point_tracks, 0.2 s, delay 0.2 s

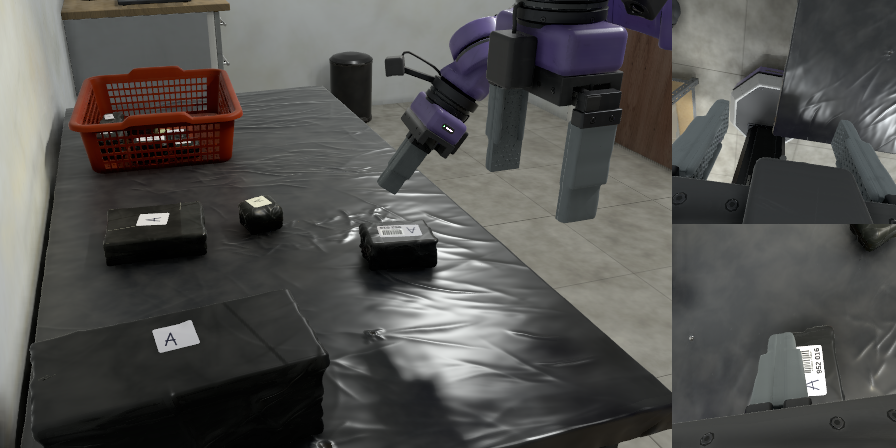R 75 -59 942, -56 78 29, -15 -44 88, 0. L 159 -36 539, 1 90 44, -30 -42 86, 94. Camera 501, -1 -90 -44
0: (442.1, 108.6, 0.907)
1: (391.2, 183.3, 0.934)
2: (388.0, 177.7, 0.951)
10: (557.4, 20.5, 0.486)
11: (499.7, 152.7, 0.588)
12: (580.4, 205.8, 0.490)

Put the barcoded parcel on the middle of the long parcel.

0: (445.9, 120.7, 0.926)
1: (400.7, 202.3, 0.926)
2: (388.3, 180.2, 0.995)
10: (557.2, 20.6, 0.486)
11: (499.5, 152.8, 0.588)
12: (580.2, 206.0, 0.490)
